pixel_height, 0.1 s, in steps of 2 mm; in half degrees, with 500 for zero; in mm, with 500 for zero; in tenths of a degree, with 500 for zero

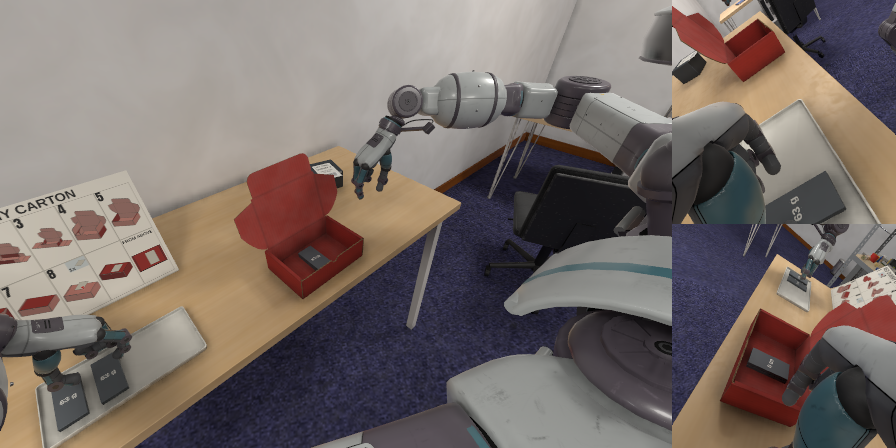R 97 486 772, 0 100 0, -83 0 -56, 30, tips 22 23 153, 22 93 155, 9 54 93. L -479 606 308, -1 100 -1, -73 -1 -68, 34, tips 23 -21 139, 23 -96 141, 9 -55 93. Base. Camera 1480, 0 62 78, 100 1 0

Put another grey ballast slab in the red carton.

R369189497t500501500i500500500m500500499 L105372422498501502500t500500500i500500500m500500500 B500500500
